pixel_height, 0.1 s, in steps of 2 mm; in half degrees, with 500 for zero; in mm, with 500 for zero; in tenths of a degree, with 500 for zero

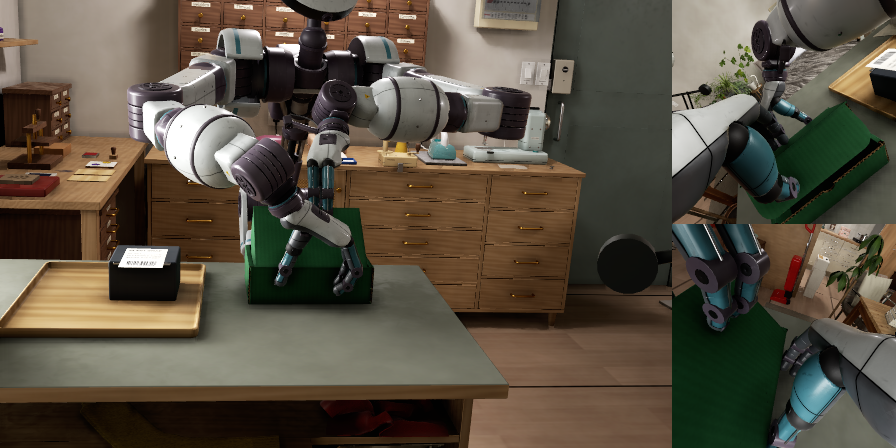R -3 447 1356, -4 97 24, 100 4 1, 86, tips 14 -15 151, 30 91 155, 6 92 155. L -12 350 1488, 3 98 -19, 1 18 98, 56, tips 20 -20 153, 30 -96 154, 6 -96 155. Base. Camera 1361, 1 24 97, 100 -6 0

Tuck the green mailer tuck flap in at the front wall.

R320280456500500500499t500500500i500500500m500500500 L319216501493500498498t501499500i500500500m500500500 B500500500
